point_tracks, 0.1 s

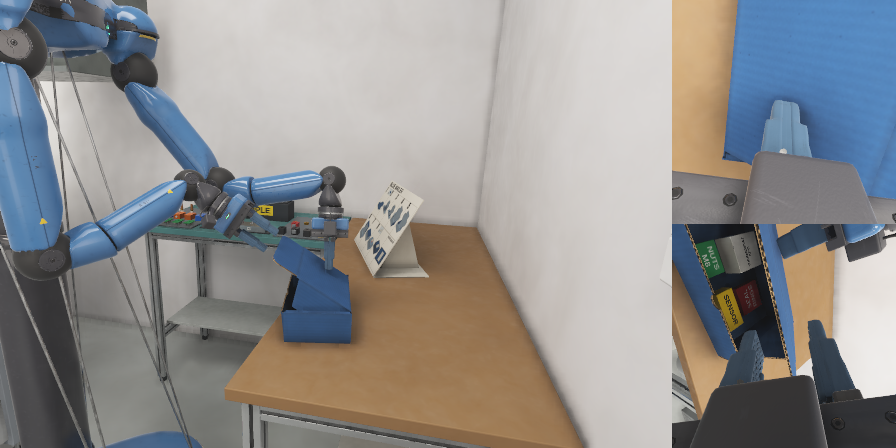R -168 36 996, 81 57 15, 59 -78 -21, 40. L -19 108 1068, -3 100 0, -100 -3 -1, 0. Base. Camera 507, 3 -97 -25
0: (225.5, 209.4, 0.978)
1: (260.0, 247.0, 1.003)
2: (273.7, 228.0, 0.990)
10: (329.5, 218.3, 1.068)
11: (324.1, 263.7, 1.068)
12: (331.7, 263.9, 1.068)
base: (0.000, 0.000, 0.000)

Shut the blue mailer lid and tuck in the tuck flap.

0: (225.9, 209.9, 0.979)
1: (260.8, 246.9, 1.003)
2: (273.7, 228.9, 0.992)
10: (329.4, 218.9, 1.069)
11: (323.8, 264.2, 1.068)
12: (332.1, 264.5, 1.069)
